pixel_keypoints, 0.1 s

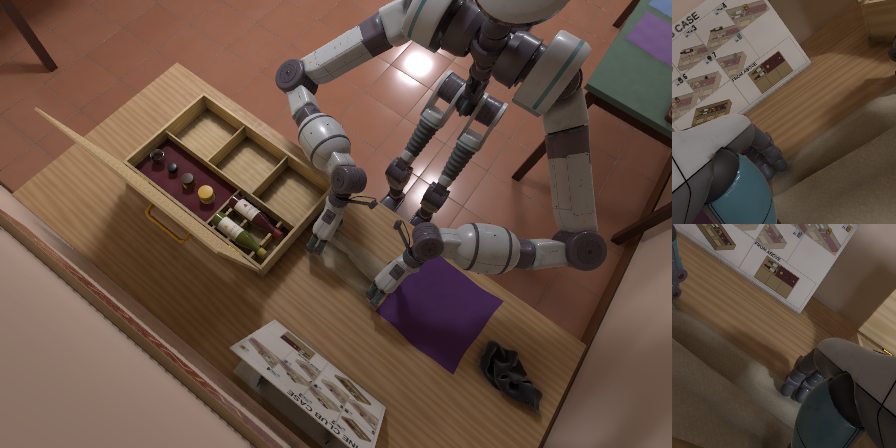R -32 50 1459, -8 39 92, -61 71 -35, 75, tips 21 12 153, 30 105 154, 5 109 154. L 149 201 1409, -8 41 91, 66 -66 36, 78, tips 21 -9 153, 30 -107 155, 6 -108 155. Base. Camera 2197, 8 -40 -91

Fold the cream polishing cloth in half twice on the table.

R492501501497508500482534503t501511499i500495500m501496500 L552576501553578500536607503t500500500m500501500 B500500500
